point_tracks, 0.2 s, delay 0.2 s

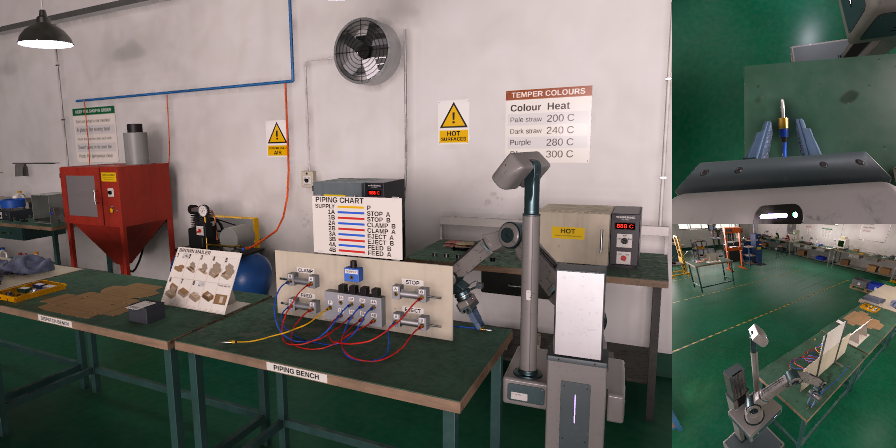R 588 412 2278, 47 88 -11, -49 15 -86, 34. Base. Camera 1625, -3 -99 -16
0: (464.3, 297.4, 2.291)
1: (480.4, 321.6, 2.302)
2: (476.9, 325.6, 2.255)
base: (0.000, 0.000, 0.000)

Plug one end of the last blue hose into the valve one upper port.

0: (464.7, 300.2, 2.292)
1: (480.6, 324.4, 2.303)
2: (477.2, 328.5, 2.257)
